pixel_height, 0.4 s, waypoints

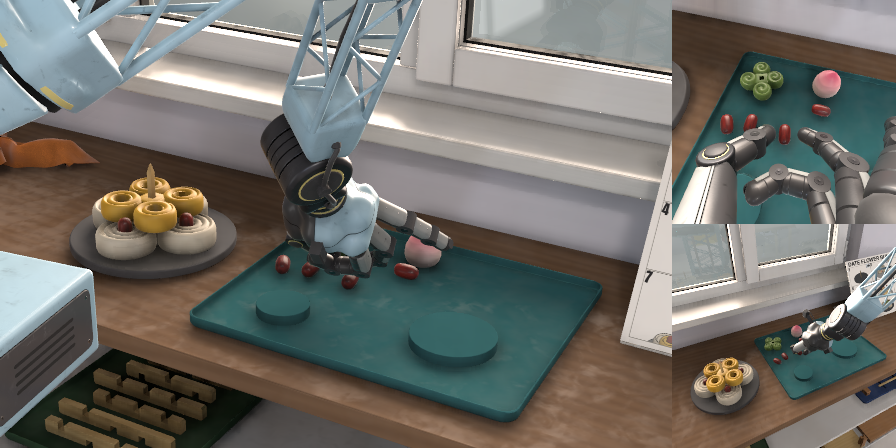R 30 655 1314, 19 75 64, 96 0 -28, 29, tips 0 -23 176, 30 125 156, 0 29 178, -30 -25 119. Camera 716, 1 42 91, 100 -2 0

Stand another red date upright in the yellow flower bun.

R346273029500502500499t500500500i500500500m500500500r500500500
